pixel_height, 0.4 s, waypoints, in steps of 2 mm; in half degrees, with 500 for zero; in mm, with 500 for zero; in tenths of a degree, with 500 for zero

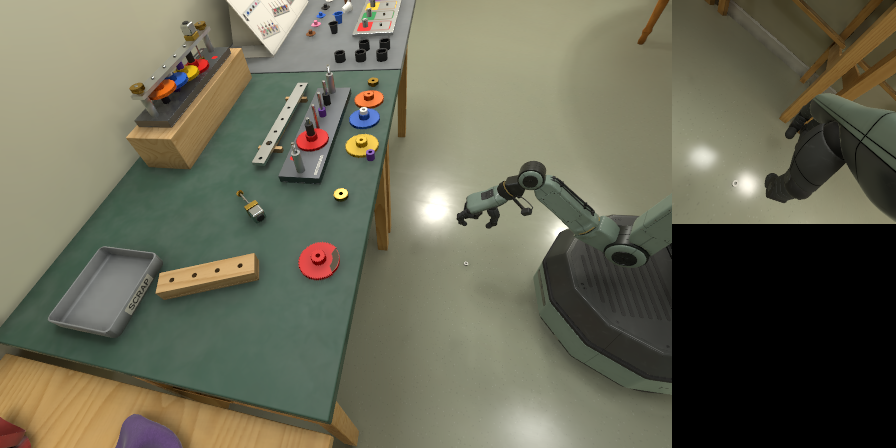R 357 1022 742, 1 100 -1, -98 1 19, 41, tips 20 13 146, 20 94 140, 8 53 89, -13 48 80. Base. Camera 1310, -12 78 61, 99 15 0

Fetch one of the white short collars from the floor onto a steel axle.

R474232113500500500479t502516483i503486490m500500500r500500500 B500500500
